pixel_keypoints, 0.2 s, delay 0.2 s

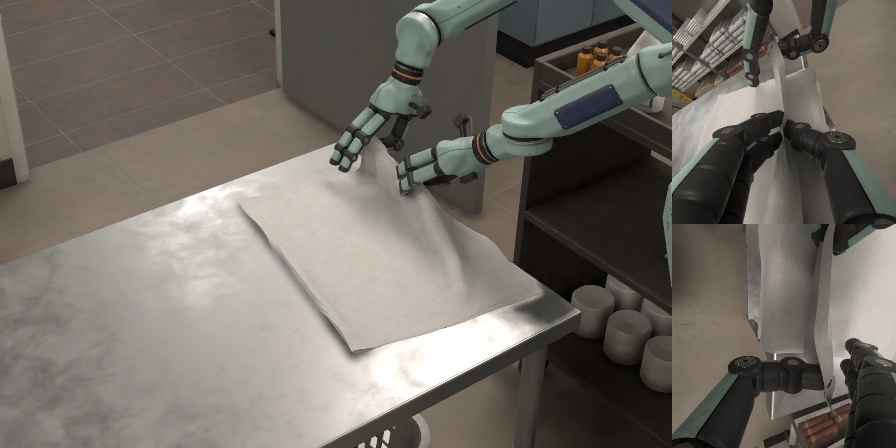R 80 -125 2248, -31 88 35, -75 -1 -66, 36, tips 0 32 130, 15 91 178, -15 91 178. L 141 -80 2132, -69 30 66, 71 11 69, 0, tips 0 6 177, 15 -6 178, -15 -5 179. Camera 1191, 0 -82 -57

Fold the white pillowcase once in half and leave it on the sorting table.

R555319503544402502526400504t500500497i500500500m500499500 L621406499577439499570437499t500475486i500519491m500520490
